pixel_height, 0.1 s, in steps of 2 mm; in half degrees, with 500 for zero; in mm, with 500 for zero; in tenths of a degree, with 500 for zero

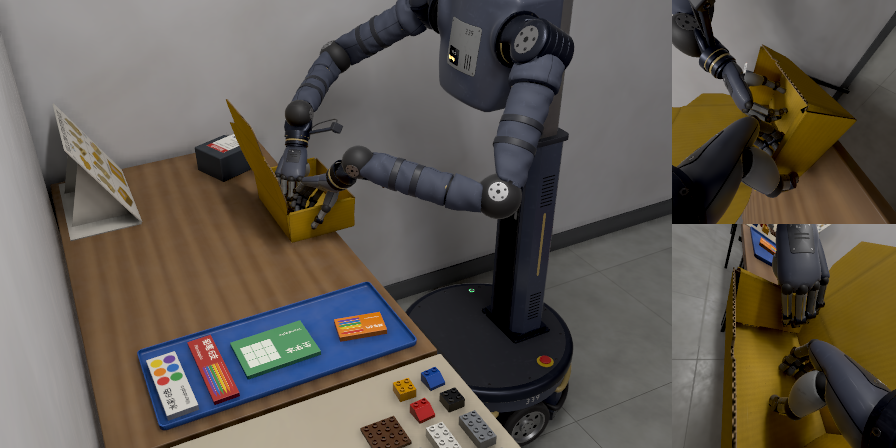R -136 915 1632, 0 100 -1, -20 -1 -98, 39, tips 15 20 125, 21 74 126, 5 74 125, -12 74 121, -27 77 109. L -104 889 1496, -46 87 -19, 39 0 -92, 40, tips 15 -20 124, 21 -74 126, 4 -74 125, -13 -75 121, -28 -76 109. Base. Camera 1733, -3 52 85, 100 5 0

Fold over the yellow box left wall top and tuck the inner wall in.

R300200408500500500501t499498499i500500500m500500500r500500500l500500500 L310220419502500495499t500500500i500503500m500500500r500500500l500500500 B500500500
